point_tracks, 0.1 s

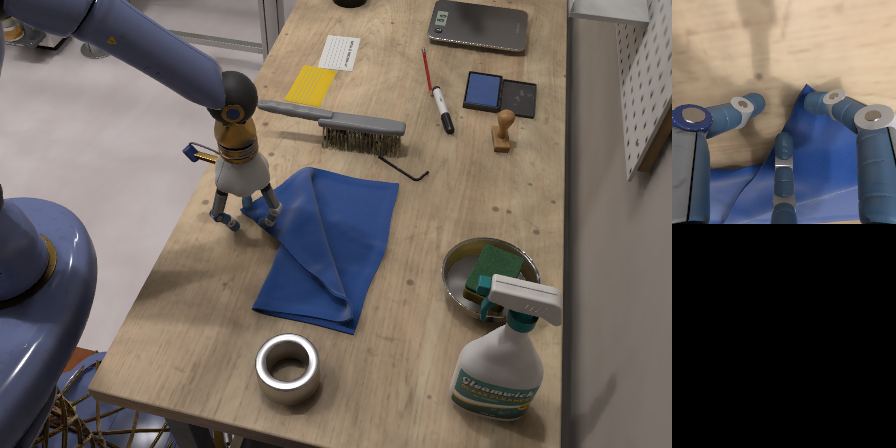R -149 -13 1070, -1 65 76, 78 -47 41, 39, tips 0 -27 146, 25 14 146, -23 13 146. Camera 1723, 1 -65 -76
0: (240.1, 164.5, 0.979)
1: (232.7, 223.3, 1.058)
2: (261.8, 207.4, 1.082)
3: (0.000, -0.027, 0.146)
4: (0.025, 0.014, 0.146)
5: (-0.023, 0.013, 0.146)

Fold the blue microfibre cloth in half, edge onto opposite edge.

0: (243.7, 165.7, 0.978)
1: (238.1, 223.4, 1.058)
2: (263.3, 209.5, 1.079)
3: (0.000, -0.022, 0.146)
4: (0.022, 0.013, 0.146)
5: (-0.020, 0.012, 0.146)
